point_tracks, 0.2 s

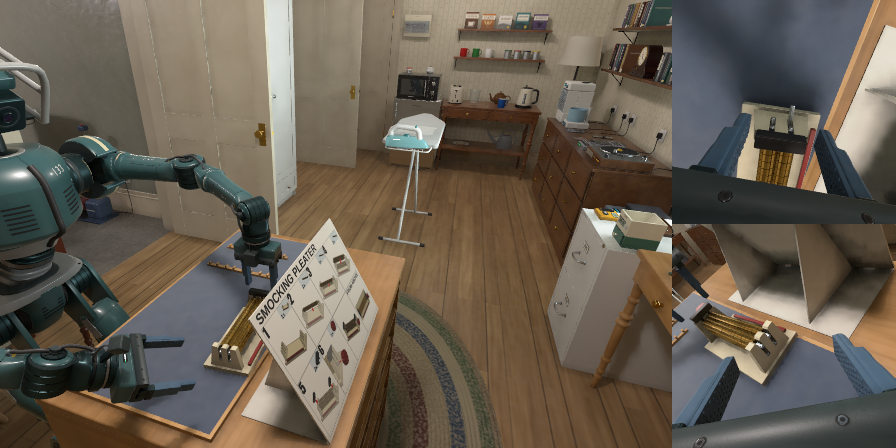R -297 267 734, 73 16 66, 47 58 -66, 90. L -197 153 1001, -1 88 47, 96 14 -25, 62. Base. Camera 1534, 2 -89 -45
0: (111.3, 367.0, 0.655)
1: (175.5, 339.3, 0.771)
2: (187.0, 386.3, 0.698)
10: (256.1, 241.8, 0.944)
11: (274.4, 283.9, 0.991)
12: (246.1, 278.3, 1.011)
base: (0.000, 0.000, 0.000)

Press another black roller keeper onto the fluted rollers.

0: (105.5, 359.4, 0.662)
1: (173.7, 338.1, 0.771)
2: (176.7, 387.1, 0.699)
10: (257.6, 240.8, 0.951)
11: (275.8, 282.5, 0.998)
12: (248.3, 276.3, 1.021)
